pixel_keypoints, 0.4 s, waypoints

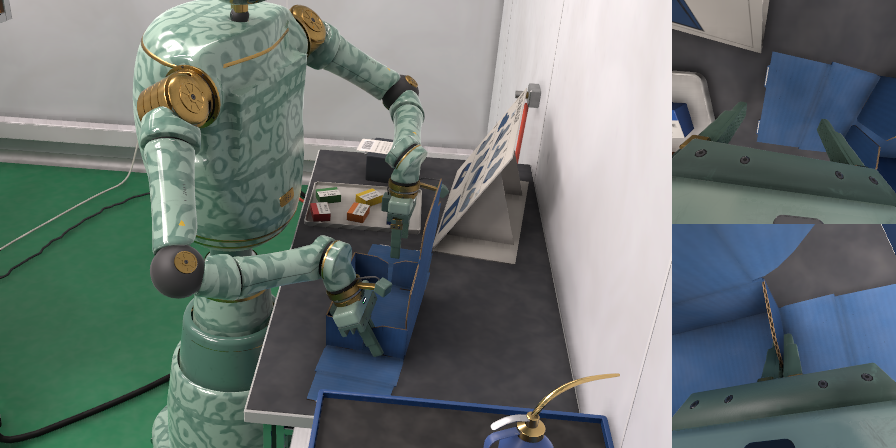R 79 238 1652, 44 83 34, -26 48 -84, 2. L 145 42 1953, -4 91 42, -24 40 -89, 100. Base. Camera 1912, 3 -86 -51

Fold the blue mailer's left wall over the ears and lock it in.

R511613503539685500537692503 L566465504557553504567520504 B500500500
